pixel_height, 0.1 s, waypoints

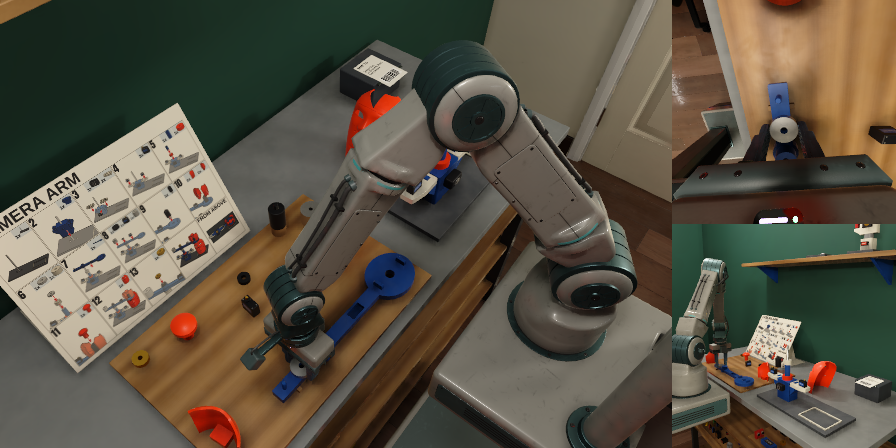R -58 900 416, 0 100 0, -76 0 65, 39. Base. Camera 946, 0 78 63, 100 0 0

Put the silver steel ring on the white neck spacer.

R301363047500500500490 B500500500
